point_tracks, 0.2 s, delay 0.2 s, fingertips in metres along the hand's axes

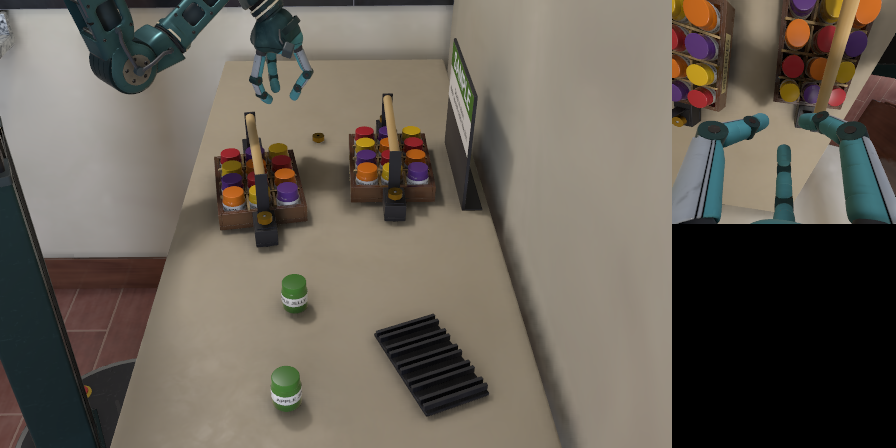R -111 -258 1407, 0 81 58, -98 -13 18, 42, tips 0 -29 152, 25 14 152, -26 15 152. Base. Camera 1632, -1 -81 -59
0: (275.1, 31.1, 1.337)
1: (293.4, 92.1, 1.402)
2: (263.0, 89.1, 1.413)
3 thumb: (0.000, -0.029, 0.152)
4 index: (0.025, 0.014, 0.152)
5 middle: (-0.026, 0.015, 0.152)
base: (0.000, 0.000, 0.000)

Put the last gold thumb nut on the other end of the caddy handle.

0: (306.0, 18.1, 1.406)
1: (323.0, 75.8, 1.474)
2: (293.1, 74.9, 1.479)
4 index: (0.025, 0.015, 0.152)
5 middle: (-0.026, 0.014, 0.152)
